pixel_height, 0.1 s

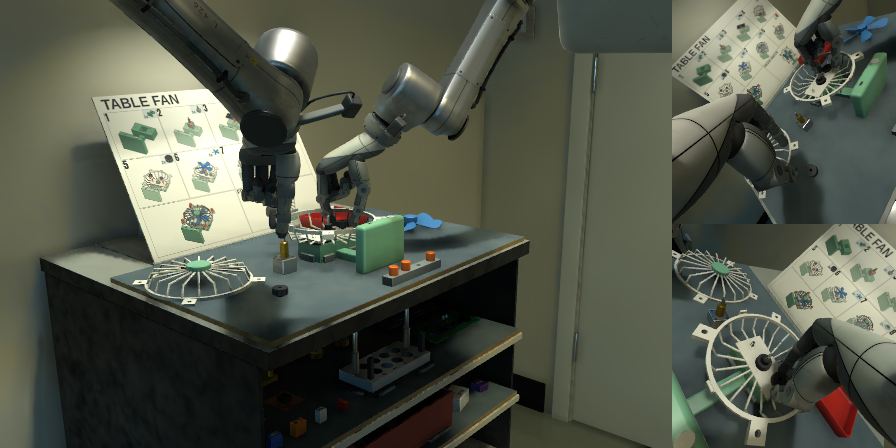R 5 283 1146, -1 100 0, -97 0 25, 10, tips 15 32 134, 17 67 136, 7 49 68, -11 47 60. L -83 234 927, 0 100 0, 33 0 -94, 17, tips 15 -27 134, 16 -74 136, 7 -47 80, -11 -43 71. Camera 346, 0 25 97, 100 2 0

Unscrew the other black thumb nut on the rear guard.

R341216064500558500501t500499500i500500499m500500500r500500500 L277221112500500500501t499500500i500500500m500500500r500499500
